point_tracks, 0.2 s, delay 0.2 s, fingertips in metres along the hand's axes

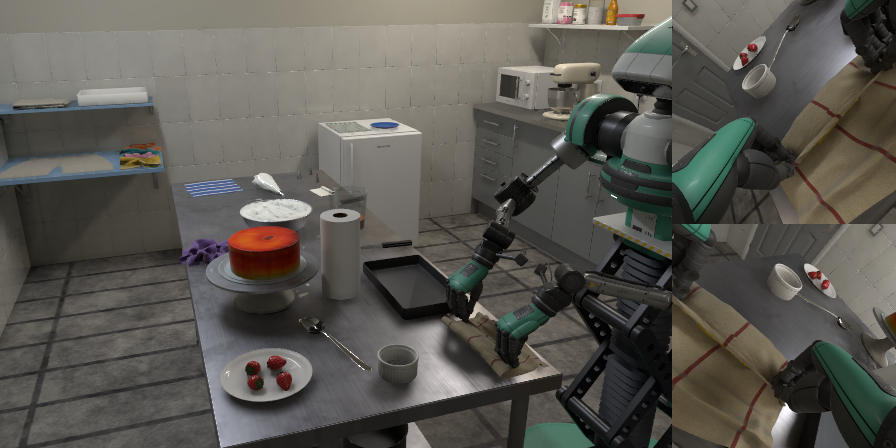R 326 233 1485, 1 94 34, -88 17 -43, 0, tips 15 44 124, 22 53 126, 2 47 125, -12 47 122, -28 49 109. L 388 295 1307, 2 94 34, 100 -4 6, 0, tips 14 -41 125, 22 -50 126, 2 -49 125, -12 -47 122, -28 -49 110. Base. Camera 1594, -1 -94 -34
0: (467.1, 271.8, 1.444)
1: (467.2, 314.1, 1.489)
2: (460.9, 316.0, 1.480)
3 thumb: (0.015, 0.044, 0.124)
4 index: (0.022, 0.053, 0.126)
5 middle: (0.002, 0.047, 0.125)
6 ring: (-0.012, 0.047, 0.122)
7 little: (-0.028, 0.049, 0.109)
10: (513.9, 307.7, 1.266)
11: (513.8, 355.4, 1.308)
12: (504.9, 355.9, 1.307)
13 thumb: (0.014, -0.041, 0.125)
14 index: (0.022, -0.050, 0.126)
15 middle: (0.002, -0.049, 0.125)
16 ring: (-0.012, -0.047, 0.122)
17 little: (-0.028, -0.049, 0.110)
base: (0.000, 0.000, 0.000)

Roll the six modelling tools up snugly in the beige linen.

0: (467.9, 273.1, 1.447)
1: (468.0, 315.3, 1.492)
2: (461.8, 317.2, 1.483)
3 thumb: (0.019, 0.076, 0.106)
4 index: (0.019, 0.032, 0.117)
5 middle: (0.005, 0.038, 0.120)
10: (515.1, 309.2, 1.268)
11: (514.9, 356.9, 1.309)
12: (506.1, 357.4, 1.308)
13 thumb: (0.019, -0.077, 0.106)
14 index: (0.018, -0.030, 0.116)
15 middle: (0.005, -0.041, 0.120)
